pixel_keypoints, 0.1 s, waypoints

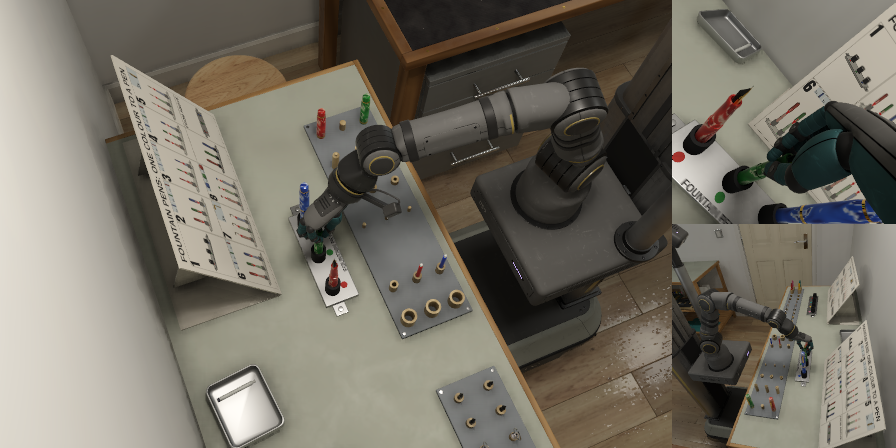R -26 19 1301, -2 43 90, -89 40 -21, 2, tips 13 32 104, 18 44 105, 3 49 106. Base. Camera 2148, 3 -43 -90

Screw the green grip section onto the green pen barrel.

R485469498489515497479516500t501510497i499494497m500491496 B500501500
